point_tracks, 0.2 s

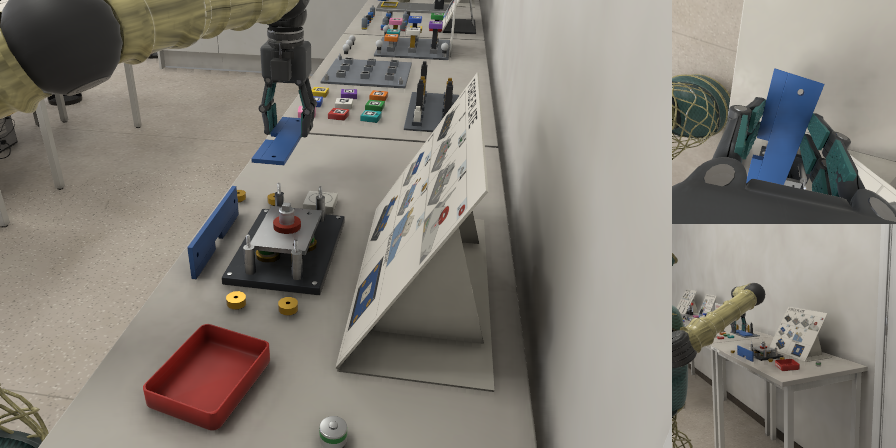R -88 -189 1146, 0 87 50, 98 9 -16, 56. Base. Camera 1358, 1 -87 -50
0: (285.4, 57.6, 1.087)
1: (268.0, 120.6, 1.152)
2: (307.8, 123.4, 1.141)
base: (0.000, 0.000, 0.000)

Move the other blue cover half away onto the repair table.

0: (280.5, 50.4, 1.131)
1: (266.7, 111.6, 1.196)
2: (300.1, 113.7, 1.186)
